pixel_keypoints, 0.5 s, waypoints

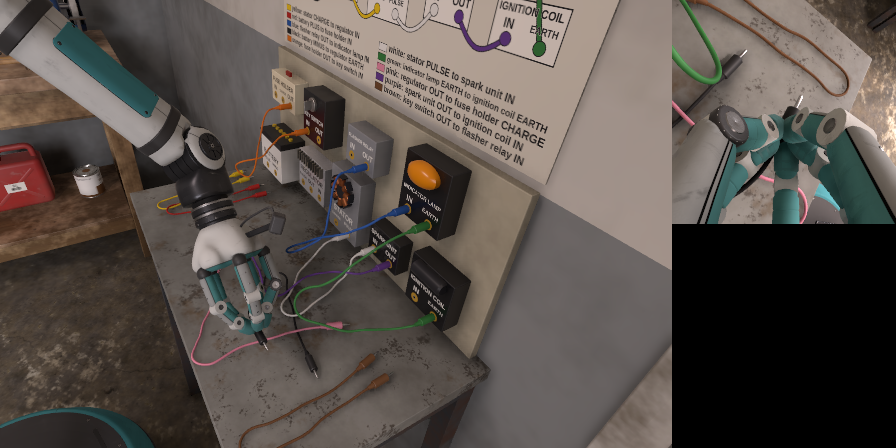R -116 139 599, 35 94 -1, -93 35 -14, 6, tips 0 -11 146, 9 -3 145, 7 8 146, -5 10 145, -10 -5 145. Base. Camera 553, 5 -80 -59

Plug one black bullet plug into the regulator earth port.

R332458467398535550389549549t500507496i492503495m493491494r504491495l509505494
